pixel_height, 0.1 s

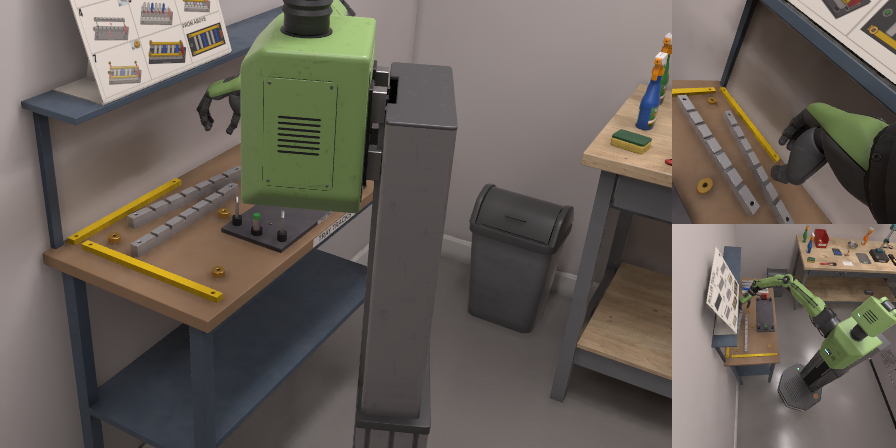R -233 772 1815, -14 99 2, -99 -14 9, 34, tips 15 22 124, 21 71 125, 4 71 125, -12 72 122. Base. Camera 964, 2 49 87, 100 -5 0

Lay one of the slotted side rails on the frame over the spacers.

R218137163500500500501t500500500i500500500m500500500r500500500 B500500500
